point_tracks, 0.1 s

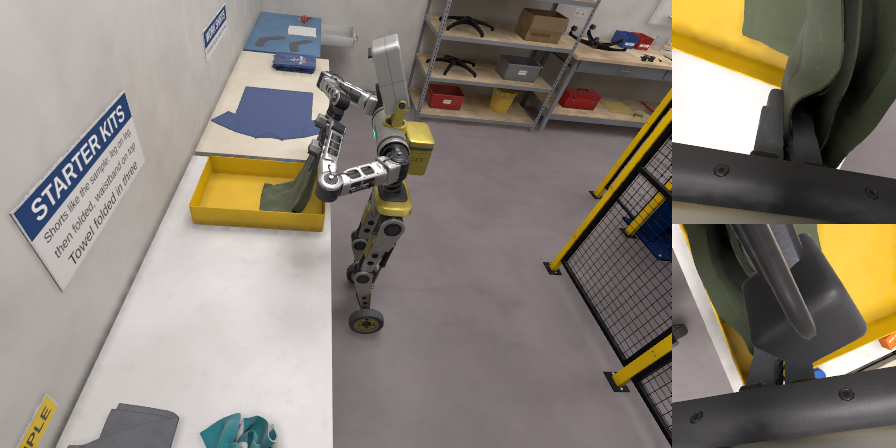R -77 -343 1604, -48 75 45, -87 -36 -33, 4. L -102 -232 1554, -49 61 62, 87 36 34, 4. Base. Camera 2010, 11 -72 -68
0: (330.4, 119.2, 1.550)
1: (319.5, 144.8, 1.608)
2: (314.6, 142.4, 1.600)
10: (324.3, 146.3, 1.480)
11: (313.2, 168.7, 1.558)
12: (308.2, 166.4, 1.550)
base: (0.000, 0.000, 0.000)

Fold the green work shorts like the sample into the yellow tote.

0: (332.5, 120.4, 1.554)
1: (322.1, 146.0, 1.612)
2: (317.7, 144.1, 1.605)
10: (326.6, 147.8, 1.484)
11: (316.4, 170.4, 1.563)
12: (311.1, 168.2, 1.555)
